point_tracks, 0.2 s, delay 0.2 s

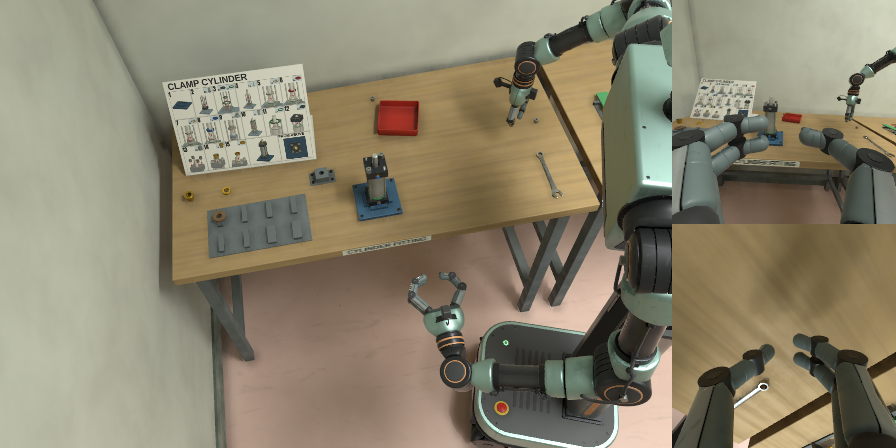R 546 -324 1819, 9 54 84, 50 -75 43, 20, tips 0 -19 145, 12 18 146, -12 18 147. L 222 117 1380, -17 -87 46, 98 -19 2, 29, tips 0 24 129, 12 -23 131, -12 -23 131. Base. Camera 2317, -9 -54 -84
0: (520.0, 88.4, 1.719)
1: (510.9, 121.4, 1.811)
2: (515.7, 112.6, 1.828)
3: (0.000, -0.019, 0.145)
4: (0.012, 0.018, 0.146)
5: (-0.012, 0.018, 0.147)
10: (444.2, 322.4, 1.325)
11: (441.2, 271.3, 1.380)
12: (420.4, 275.4, 1.380)
13: (0.000, 0.024, 0.129)
14: (0.012, -0.023, 0.131)
15: (-0.012, -0.023, 0.131)
base: (0.000, 0.000, 0.000)

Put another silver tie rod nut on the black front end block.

0: (538.3, 82.8, 1.735)
1: (527.7, 115.8, 1.827)
2: (533.6, 107.2, 1.844)
3: (0.000, -0.020, 0.145)
10: (444.2, 322.5, 1.325)
11: (441.2, 271.4, 1.380)
12: (420.5, 275.4, 1.379)
14: (0.012, -0.022, 0.131)
15: (-0.012, -0.023, 0.130)
